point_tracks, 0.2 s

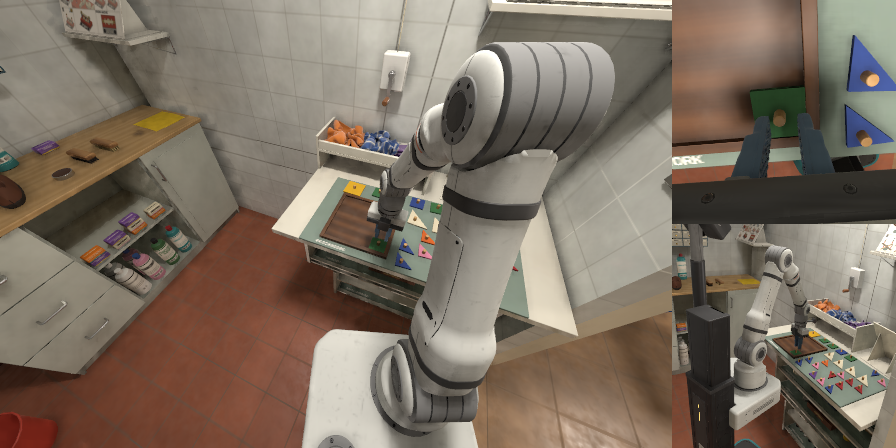R 154 39 746, 0 65 76, 92 30 -25, 22. Base. Camera 662, 0 -65 -76
0: (387.6, 209.7, 0.655)
1: (375.0, 232.7, 0.751)
2: (387.4, 236.7, 0.741)
base: (0.000, 0.000, 0.000)

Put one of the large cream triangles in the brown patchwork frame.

0: (396.4, 202.8, 0.666)
1: (381.7, 226.3, 0.763)
2: (396.3, 230.1, 0.752)
base: (0.000, 0.000, -0.001)
